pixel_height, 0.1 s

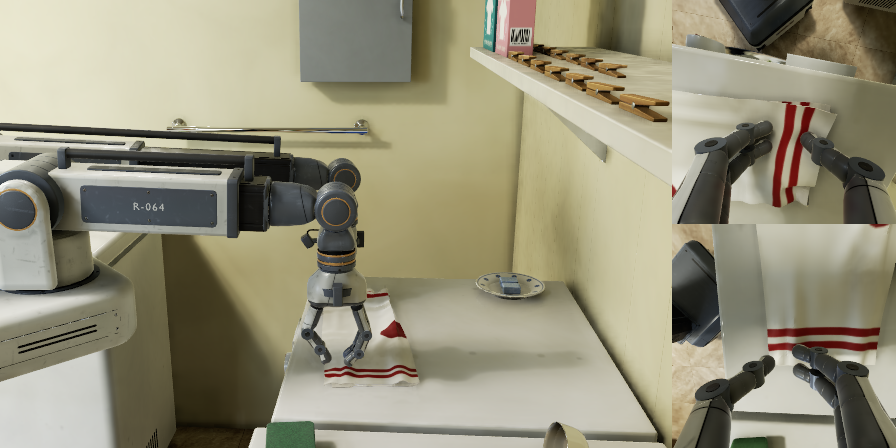R 0 529 1053, 1 100 0, 100 -1 4, 18, tips 0 -18 145, 12 17 147, -12 17 147. L 11 557 1375, -1 100 -2, -4 2 100, 30, tips 0 27 145, 12 -20 146, -12 -20 147. Camera 575, 0 28 96, 100 1 0

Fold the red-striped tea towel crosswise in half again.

R337359034500500496501t500501500i500500500m500500500 L342294016500500500501t500500500i500500500m500500500
